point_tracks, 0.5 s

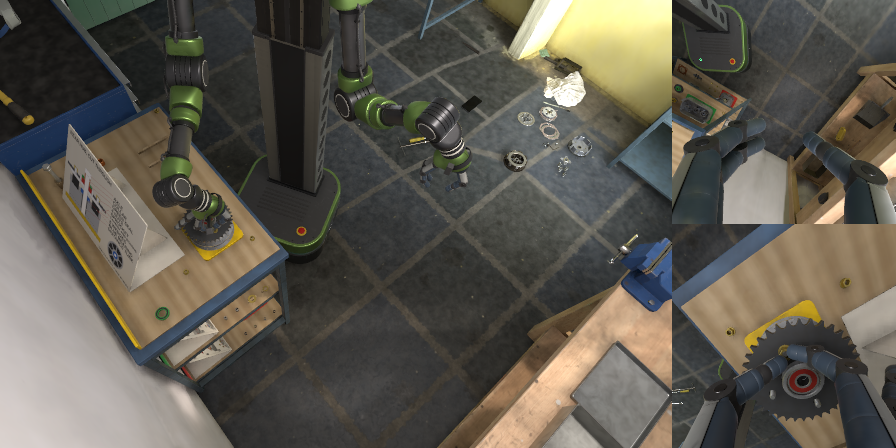R -363 5 1316, -10 45 89, -96 19 -20, 46, tips 0 -5 141, 12 12 143, -12 104 128. L 274 -108 1171, -7 45 89, 93 36 -10, 40, tips 0 29 145, 12 -28 147, -12 -28 146. Base. Camera 2176, 7 -44 -89
0: (207.3, 205.3, 1.209)
1: (224.8, 222.7, 1.322)
2: (202.5, 226.9, 1.309)
3: (0.000, -0.005, 0.141)
4: (0.012, 0.012, 0.143)
5: (-0.012, 0.104, 0.128)
10: (452.0, 156.4, 1.064)
11: (448.7, 186.5, 1.168)
12: (427.3, 178.7, 1.174)
13: (0.000, 0.029, 0.145)
14: (0.012, -0.028, 0.147)
15: (-0.012, -0.028, 0.146)
base: (0.000, 0.000, 0.000)

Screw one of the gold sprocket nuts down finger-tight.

0: (206.9, 205.7, 1.211)
1: (221.9, 224.2, 1.321)
2: (204.5, 225.5, 1.314)
3: (0.000, 0.015, 0.127)
4: (0.012, -0.006, 0.134)
10: (451.8, 156.4, 1.063)
11: (448.6, 186.5, 1.167)
12: (427.1, 178.7, 1.174)
